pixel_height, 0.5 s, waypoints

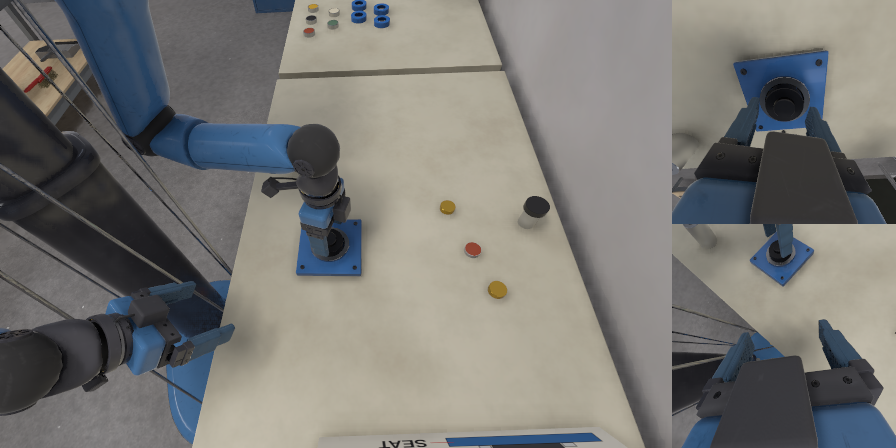R -240 507 187, 48 71 51, 73 0 -68, 94. L -57 578 366, 0 100 0, -34 0 -94, 68. Base. Camera 634, -6 83 56, 100 7 0

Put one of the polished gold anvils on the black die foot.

R203311127 L357216081 B500500500
